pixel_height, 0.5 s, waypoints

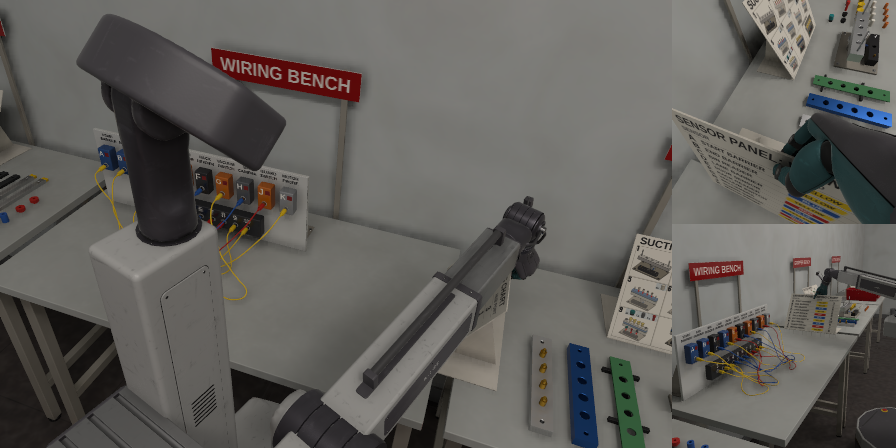R 484 806 998, -28 73 62, 81 53 -26, 0, tips 15 40 121, 19 52 120, 3 52 122, -14 52 120, -28 52 107. Base. Camera 1047, 4 58 81, 100 -6 0

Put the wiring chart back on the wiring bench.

R509248281511490511500t505530483i500486494m501493496r502493497l501499499 B500500500
